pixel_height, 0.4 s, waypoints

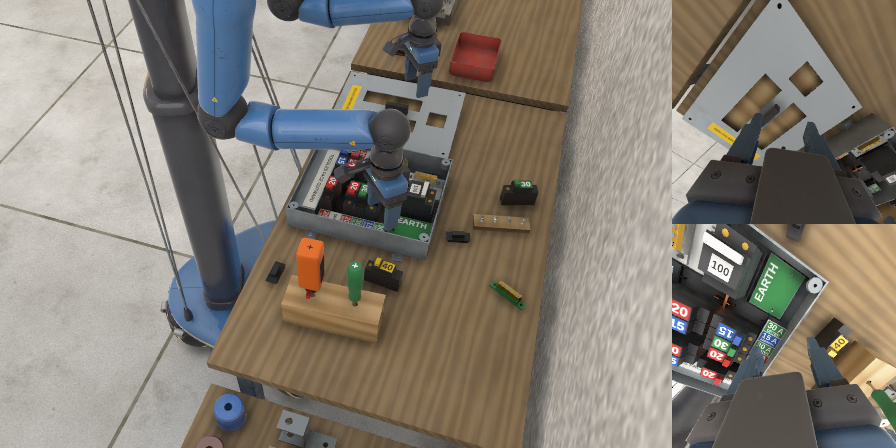R 96 987 838, 0 100 0, 41 0 -91, 63. L 198 979 1244, 0 100 0, 33 0 -95, 60. Base. Camera 1102, 0 78 63, 100 0 0

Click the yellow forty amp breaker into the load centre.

R383217114500561500500 L416083123 B500500500
